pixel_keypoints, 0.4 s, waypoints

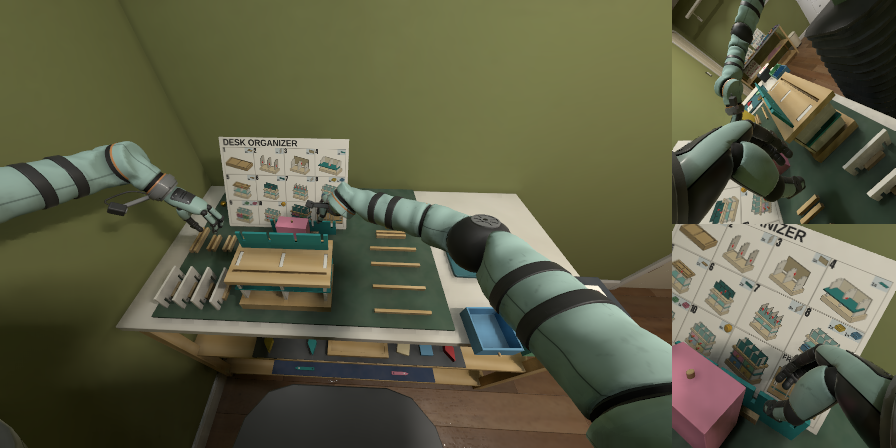R -54 -25 724, -41 61 68, 4 -73 68, 25, tips 12 21 104, 17 58 105, 4 58 105. L -323 11 563, 1 68 74, -100 -2 3, 26, tips 13 -20 104, 18 -58 105, 3 -58 105. Base. Camera 1413, 0 -68 -74

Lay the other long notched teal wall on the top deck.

R495460542481505534482488541t500500500i500500500m500500500 L347449501362505501381506500 B500500500
